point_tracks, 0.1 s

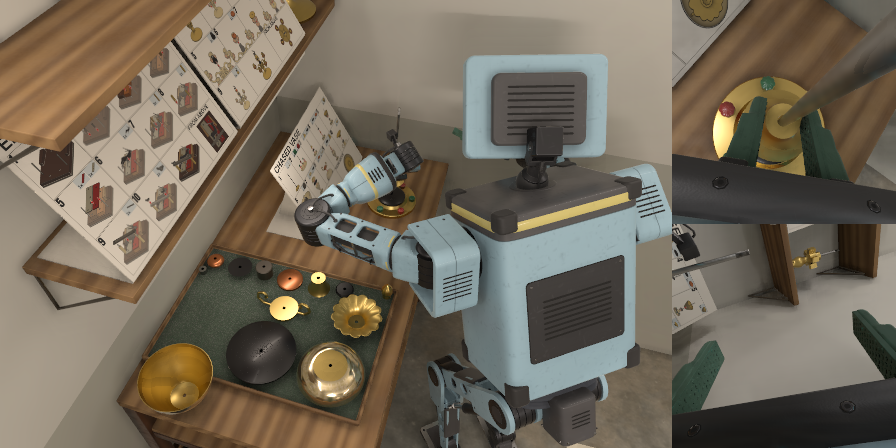R 365 -295 1526, -87 -49 0, 30 -54 -79, 110. L 178 -166 1692, -6 7 100, 99 -10 7, 30. Base. Camera 1274, -1 -67 -74
0: (503.9, 138.0, 1.525)
1: (455.3, 132.3, 1.577)
2: (478.2, 100.1, 1.475)
10: (399.8, 162.3, 1.572)
11: (400.7, 168.5, 1.693)
12: (384.8, 170.0, 1.690)
base: (0.000, 0.000, 0.000)

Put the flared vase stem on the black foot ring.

0: (504.0, 138.1, 1.526)
1: (455.3, 132.3, 1.577)
2: (478.2, 100.1, 1.475)
10: (399.8, 167.3, 1.586)
11: (395.6, 173.4, 1.707)
12: (389.2, 174.1, 1.705)
